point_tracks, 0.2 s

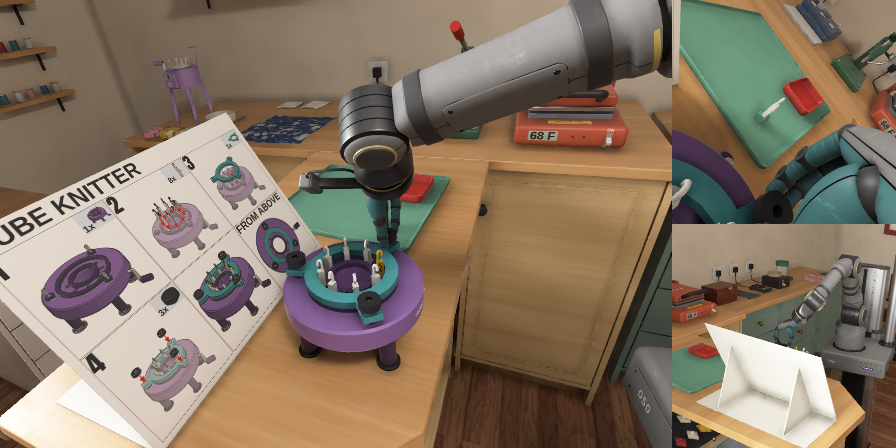R 72 13 547, 11 85 52, 27 -52 81, 20, tips 13 22 104, 18 54 106, 3 55 105. Base. Camera 425, -11 -85 -52
0: (381.2, 153.1, 0.485)
1: (382.7, 239.9, 0.531)
2: (387.3, 224.7, 0.563)
3: (0.013, 0.022, 0.104)
4: (0.018, 0.054, 0.106)
5: (0.003, 0.055, 0.105)
base: (0.000, 0.000, 0.000)

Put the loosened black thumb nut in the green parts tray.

0: (381.6, 153.4, 0.484)
1: (389.1, 236.6, 0.536)
2: (382.4, 228.1, 0.557)
3: (0.014, 0.038, 0.101)
4: (0.017, 0.043, 0.102)
5: (0.004, 0.052, 0.104)
